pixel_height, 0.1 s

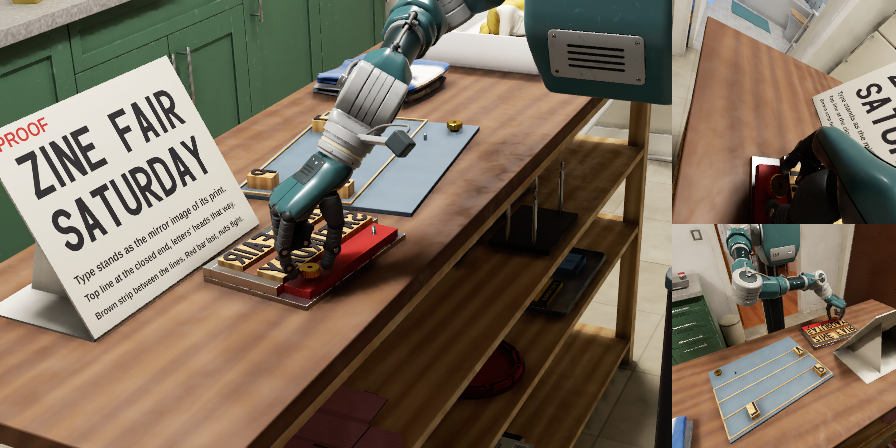R -62 625 1253, 0 100 -1, -88 0 -47, 18, tips 15 23 124, 15 71 125, 6 43 73, -10 41 64, -22 40 58. Base. Camera 664, -2 41 91, 100 5 0

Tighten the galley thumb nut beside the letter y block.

R309264039500480500499t500500500i500499500m500500501r500500501l501500501 B500500500
